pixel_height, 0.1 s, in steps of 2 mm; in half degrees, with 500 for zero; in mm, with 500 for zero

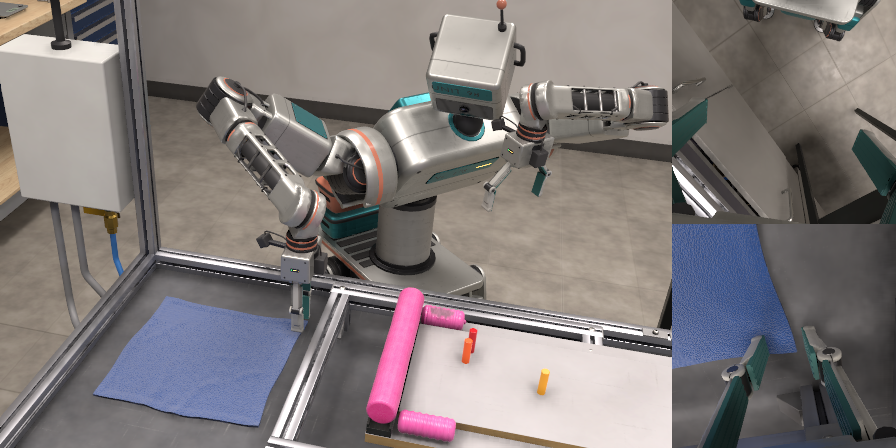R -38 1026 1346, 0 100 -1, 24 1 97, 40. L 442 883 1624, -6 99 10, 85 0 53, 144. Camera 1831, 2 51 86, 100 -4 0

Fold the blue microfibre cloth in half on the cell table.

R300320397501500500499 L511201473500500500500
